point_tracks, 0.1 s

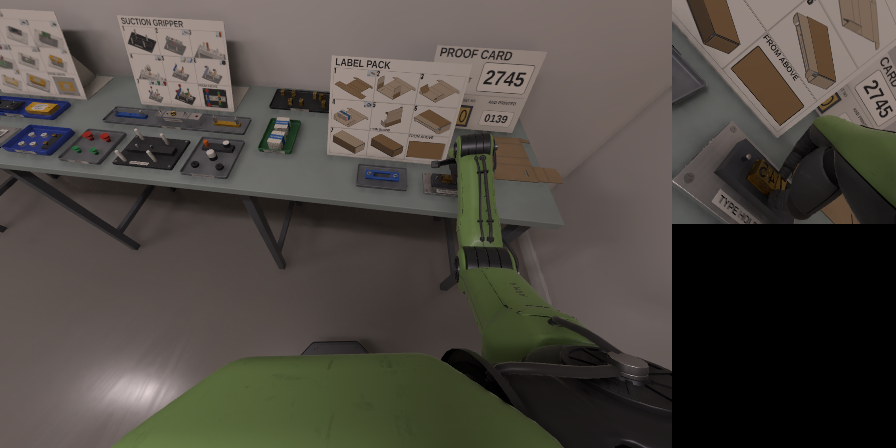R 379 -153 774, 31 55 77, 14 -83 54, 5, tips 16 33 124, 16 62 125, 7 45 62, -10 43 56. Base. Head -1 58. Camera 623, 0 -53 -85
0: (456.7, 145.1, 0.681)
1: (454.1, 178.1, 0.767)
2: (453.1, 172.4, 0.780)
3: (0.016, 0.033, 0.124)
4: (0.016, 0.062, 0.125)
5: (0.007, 0.045, 0.062)
6: (-0.010, 0.043, 0.056)
base: (0.000, 0.000, 0.000)
head: (-0.021, 1.014)

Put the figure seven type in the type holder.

0: (456.0, 145.9, 0.683)
1: (453.4, 178.1, 0.771)
2: (452.7, 173.5, 0.781)
3: (0.017, 0.047, 0.120)
4: (0.018, 0.049, 0.121)
